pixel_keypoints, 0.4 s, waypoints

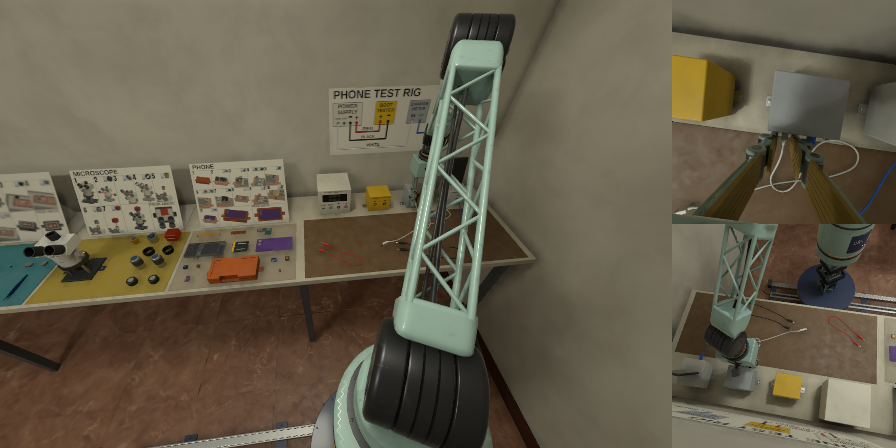R 403 -116 1221, 0 72 69, 99 -8 8, 24. Base. Camera 830, 0 -72 -69

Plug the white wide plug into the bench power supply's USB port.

R586436455574469454585465463 B500500500
